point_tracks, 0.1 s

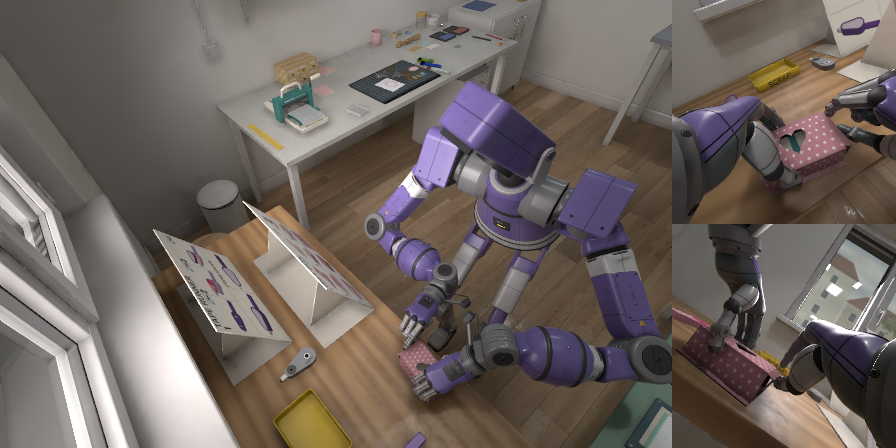R 194 322 984, -43 90 9, -48 -14 -87, 7, tips 13 30 125, 15 62 125, 7 43 72, -10 40 66. L 238 384 936, -8 49 87, 87 -39 29, 71, tips 15 -2 124, 21 -89 125, 4 -89 125, -13 -89 122. Base. Camera 1001, -9 -68 -73
0: (428.3, 304.1, 0.973)
1: (409.2, 342.8, 0.996)
2: (406.1, 344.2, 0.973)
3: (0.013, 0.030, 0.125)
4: (0.015, 0.062, 0.125)
5: (0.007, 0.043, 0.072)
6: (-0.010, 0.040, 0.066)
10: (444.6, 367.5, 0.831)
11: (443.0, 365.2, 0.949)
12: (414.3, 383.7, 0.922)
13: (0.015, -0.002, 0.124)
14: (0.021, -0.089, 0.125)
15: (0.004, -0.089, 0.125)
16: (-0.013, -0.089, 0.122)
base: (0.000, 0.000, 0.000)

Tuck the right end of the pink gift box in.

0: (428.0, 304.9, 0.972)
1: (410.7, 344.7, 0.992)
2: (408.0, 346.5, 0.968)
3: (0.015, 0.031, 0.124)
4: (0.015, 0.063, 0.125)
5: (0.007, 0.042, 0.073)
6: (-0.010, 0.040, 0.065)
10: (444.4, 367.7, 0.832)
11: (440.5, 366.7, 0.948)
12: (416.5, 382.2, 0.925)
13: (0.015, -0.017, 0.124)
14: (0.021, -0.081, 0.126)
15: (0.004, -0.085, 0.125)
16: (-0.013, -0.087, 0.121)
